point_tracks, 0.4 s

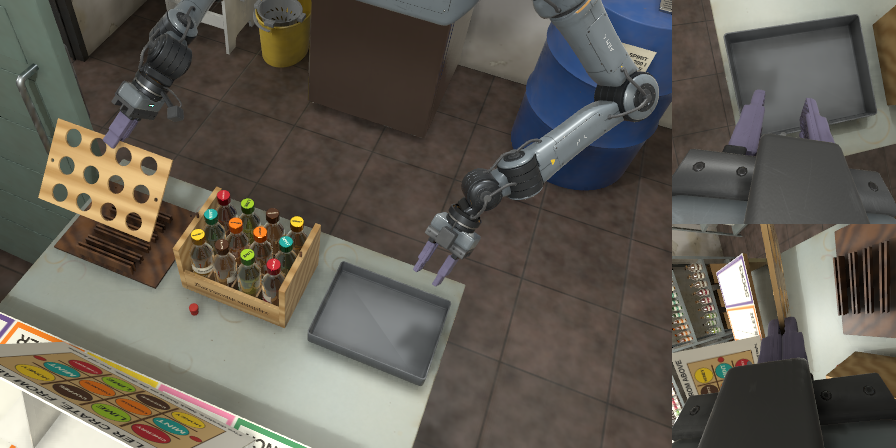R -455 -171 1281, -61 76 21, 23 -9 97, 5. L 195 102 1313, -44 82 37, -74 -57 37, 39. Base. Camera 2134, 6 -60 -80
0: (144.6, 91.7, 1.255)
1: (109.1, 138.9, 1.269)
2: (116.0, 139.4, 1.292)
10: (457.7, 225.0, 1.269)
11: (417.1, 263.3, 1.324)
12: (439.4, 280.2, 1.302)
base: (0.000, 0.000, 0.000)

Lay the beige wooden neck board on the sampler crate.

0: (174.3, 98.4, 1.283)
1: (136.1, 143.2, 1.282)
2: (140.8, 144.8, 1.302)
10: (457.7, 225.1, 1.269)
11: (417.0, 263.5, 1.324)
12: (439.4, 280.3, 1.302)
